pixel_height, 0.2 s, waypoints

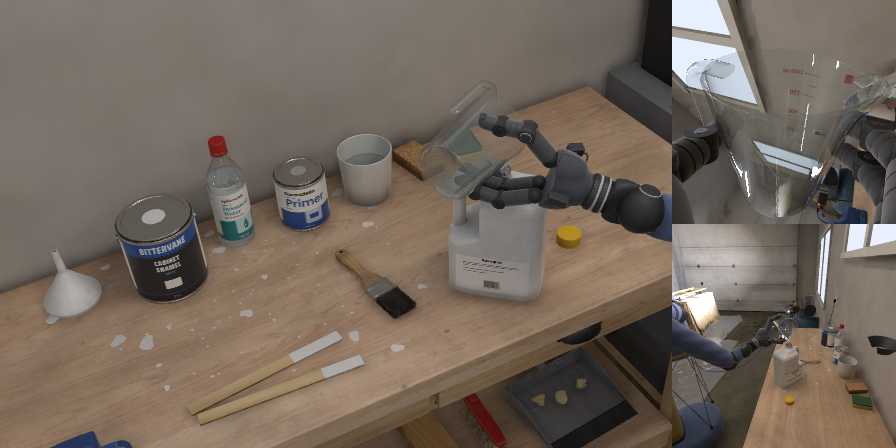R 149 832 1160, -90 -27 33, -21 96 21, 107, tips 0 -65 177, 15 65 178, -15 64 178. Camera 1174, -6 64 77, 99 10 0

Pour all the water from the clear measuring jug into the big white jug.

R481149345495500504485t500533497i500475500m500473499
